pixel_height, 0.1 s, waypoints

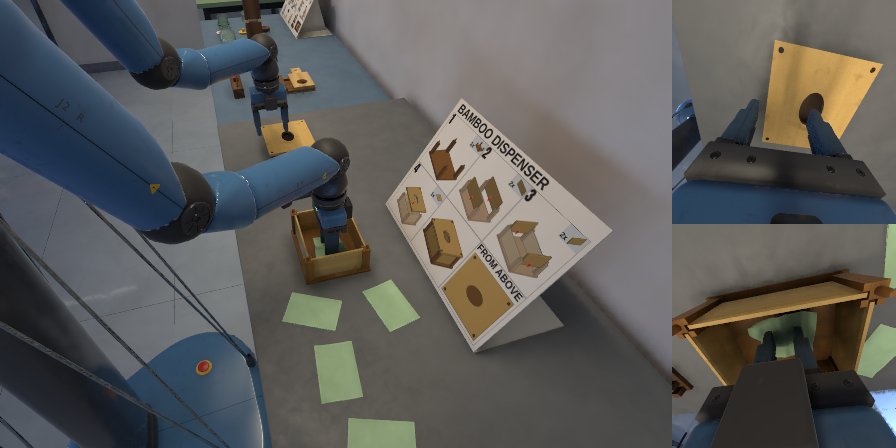R -15 635 603, 0 100 0, 27 0 -96, 28. L -186 602 1038, 0 100 0, 96 0 29, 68. Base. Camera 657, 0 69 72, 100 0 0

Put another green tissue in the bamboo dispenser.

R328243023500500500508 L271127056500500500500 B501500500
